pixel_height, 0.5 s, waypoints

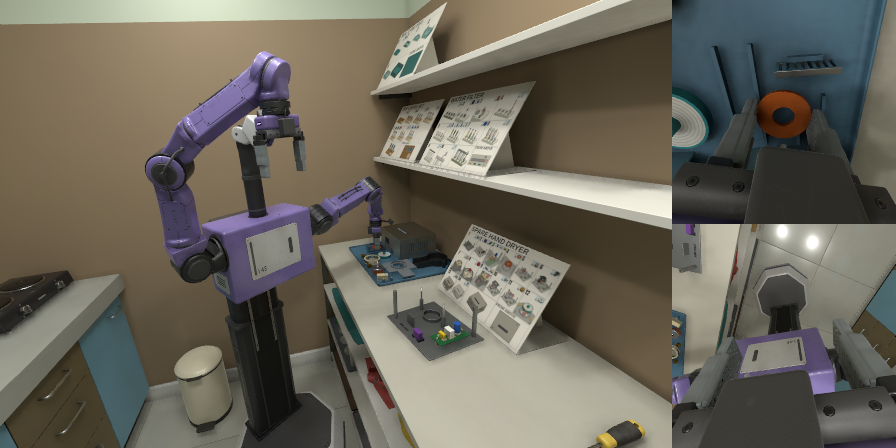R -134 84 743, 1 100 0, -71 0 -70, 94. L 179 655 1618, 0 100 0, 2 0 100, 52. Base. Camera 682, -2 30 95, 100 8 0

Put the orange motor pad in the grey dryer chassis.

R283168598 L375241050500500500490 B500500501
